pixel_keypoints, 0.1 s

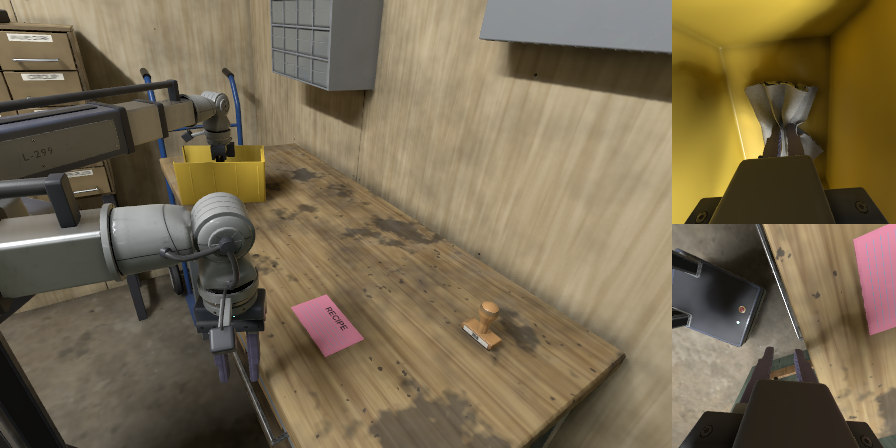R -137 210 496, -6 87 49, 99 1 10, 30. L -334 -109 1037, -6 87 49, 21 49 -84, 8. Camera 1356, 6 -87 -49

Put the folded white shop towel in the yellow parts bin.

R396622497 L383384499387445503388441496
